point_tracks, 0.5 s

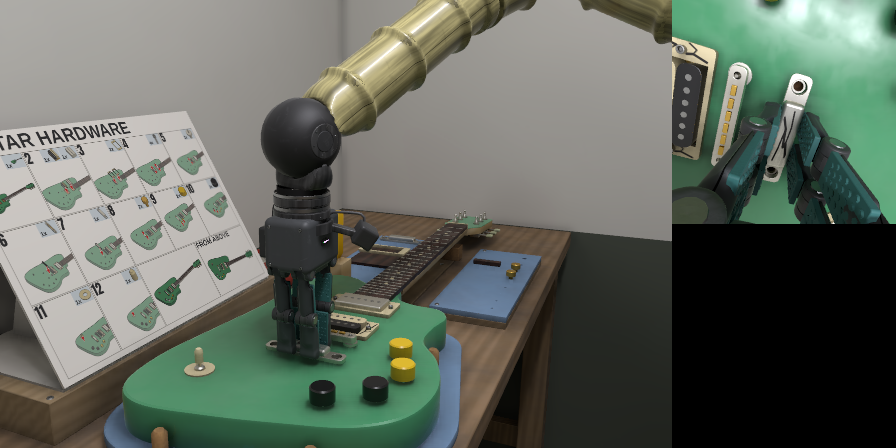R -37 131 760, 0 97 24, -43 22 -88, 17. Base. Camera 379, 0 -97 -24
0: (301.6, 235.6, 0.732)
1: (310.6, 329.0, 0.777)
2: (295.5, 340.8, 0.744)
base: (0.000, 0.000, 0.000)

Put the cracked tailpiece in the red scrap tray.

0: (300.9, 184.6, 0.771)
1: (308.0, 277.2, 0.813)
2: (296.5, 284.4, 0.786)
